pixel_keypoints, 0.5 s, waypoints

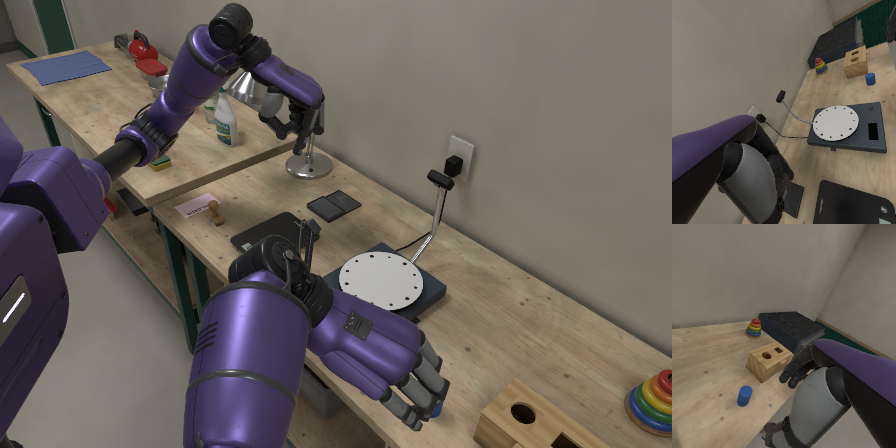R 99 271 938, 19 64 74, 90 20 -39, 92, tips 26 22 218, 37 139 219, 7 142 219, -22 142 213, -48 153 191. L -103 -204 1383, -2 79 61, -100 -5 2, 0, tips 37 -77 140, 30 -84 218, 10 -76 130, -17 -70 116, -39 -68 105. Camera 993, 2 -79 -61

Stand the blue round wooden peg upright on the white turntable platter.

R573684577572700574611734568t500509499i500487500m500488500r500487500l500479500 L459321500456384500464384500t500500500i500500501m500500500r500500500l500500499
